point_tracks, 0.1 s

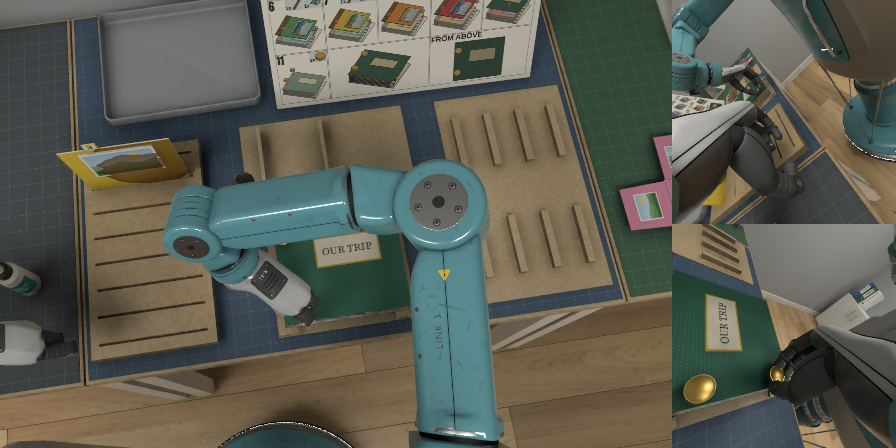R -67 105 931, 0 29 96, 81 57 -17, 15, tips 15 32 124, 24 64 125, 6 60 124. L -387 173 873, 0 30 95, -99 14 -5, 23, tips 16 -20 106, 17 -73 107, 6 -44 74. Base. Camera 979, 0 -30 -95
0: (280.9, 279.8, 0.816)
1: (277.5, 290.7, 0.933)
2: (297.1, 305.2, 0.928)
3: (0.015, 0.032, 0.124)
4: (0.024, 0.064, 0.125)
5: (0.006, 0.060, 0.124)
10: (-4.0, 343.7, 0.758)
11: (23.8, 357.5, 0.872)
12: (56.9, 352.5, 0.874)
13: (0.016, -0.020, 0.106)
14: (0.017, -0.073, 0.107)
15: (0.006, -0.044, 0.074)
base: (0.000, 0.000, 0.000)

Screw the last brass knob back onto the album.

0: (280.9, 279.0, 0.816)
1: (282.2, 292.3, 0.932)
2: (292.4, 302.2, 0.928)
3: (0.017, 0.047, 0.119)
4: (0.023, 0.056, 0.122)
5: (0.006, 0.053, 0.121)
10: (-3.8, 343.7, 0.758)
11: (24.0, 357.5, 0.872)
12: (57.1, 352.5, 0.874)
13: (0.016, -0.020, 0.107)
14: (0.016, -0.073, 0.107)
15: (0.007, -0.044, 0.073)
